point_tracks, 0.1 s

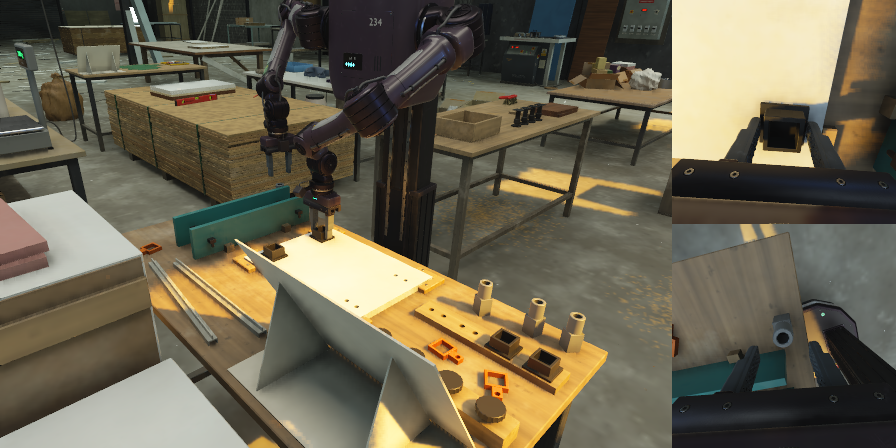R -190 -179 1581, -1 91 41, 82 -23 52, 56. L -42 19 1359, -2 91 42, -67 -32 67, 52. Base. Camera 625, 1 -91 -42
0: (277.0, 134.8, 1.532)
1: (268.6, 171.9, 1.561)
2: (288.5, 168.0, 1.601)
10: (320.8, 190.9, 1.309)
11: (312.6, 225.7, 1.383)
12: (328.8, 233.8, 1.335)
base: (0.000, 0.000, 0.000)

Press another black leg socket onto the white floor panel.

0: (277.1, 134.9, 1.532)
1: (268.6, 172.0, 1.561)
2: (288.5, 168.1, 1.601)
10: (320.8, 190.8, 1.308)
11: (311.3, 224.9, 1.387)
12: (330.4, 234.4, 1.330)
